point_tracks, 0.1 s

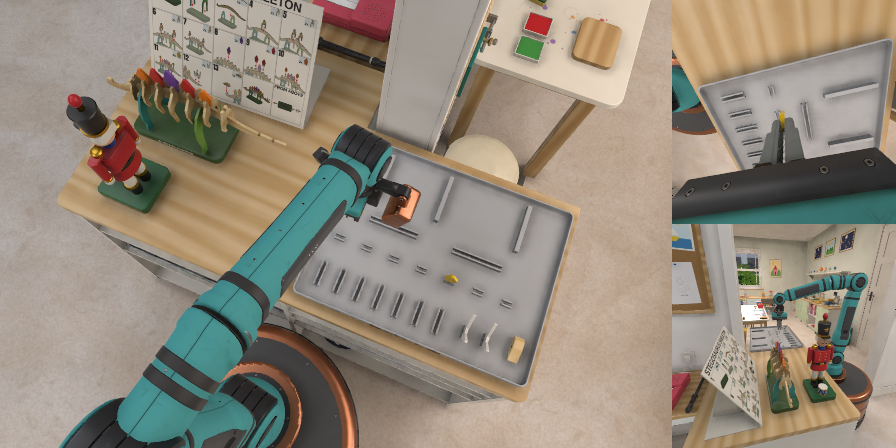R 42 -33 1070, 0 35 94, 39 -86 32, 5. Base. Camera 1146, 1 -34 -94
0: (357.7, 181.9, 0.958)
1: (353.1, 211.9, 1.066)
2: (357.7, 201.5, 1.074)
base: (0.000, 0.000, 0.000)

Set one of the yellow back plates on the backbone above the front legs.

0: (330.9, 156.2, 0.941)
1: (329.1, 188.1, 1.051)
2: (333.0, 179.7, 1.057)
